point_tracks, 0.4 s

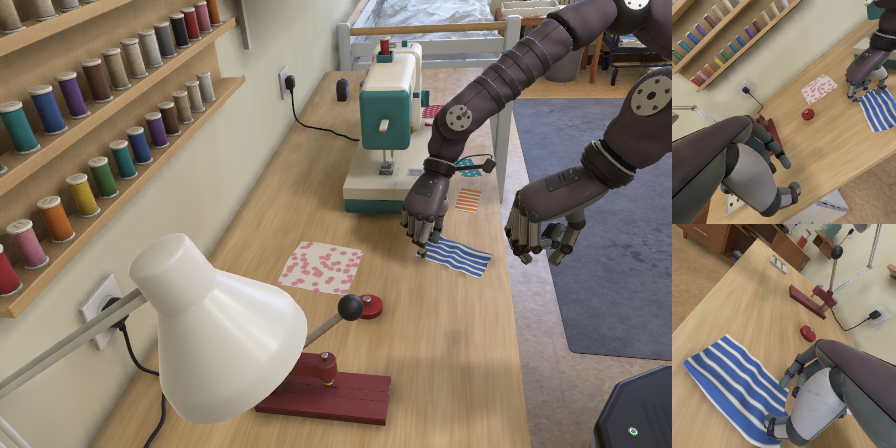R 196 44 1110, 5 81 59, -54 52 -66, 22, tips 15 14 140, 15 69 140, 7 35 80, -9 32 70, -22 32 63. L 288 45 749, 8 83 55, 98 3 -20, 8, tips 15 -24 139, 15 -60 141, 7 -35 80, -9 -32 70, -22 -32 62. Camera 674, -8 -83 -55
0: (432.4, 196.0, 1.039)
1: (433.2, 238.7, 1.124)
2: (424.5, 249.8, 1.095)
3: (0.015, 0.014, 0.140)
4: (0.015, 0.069, 0.140)
5: (0.007, 0.035, 0.080)
6: (-0.009, 0.032, 0.070)
7: (-0.022, 0.032, 0.063)
10: (551.7, 180.0, 0.684)
11: (550.6, 255.3, 0.746)
12: (529.4, 254.4, 0.752)
13: (0.015, -0.024, 0.139)
14: (0.015, -0.060, 0.141)
15: (0.007, -0.035, 0.080)
16: (-0.009, -0.032, 0.070)
17: (-0.022, -0.032, 0.062)

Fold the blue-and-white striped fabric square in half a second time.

0: (432.5, 197.0, 1.040)
1: (432.4, 240.8, 1.122)
2: (425.9, 249.2, 1.100)
3: (0.015, 0.022, 0.140)
4: (0.015, 0.062, 0.140)
6: (-0.009, 0.032, 0.069)
10: (551.3, 180.2, 0.684)
11: (550.2, 255.5, 0.746)
12: (529.1, 254.5, 0.752)
13: (0.014, -0.023, 0.140)
14: (0.015, -0.059, 0.141)
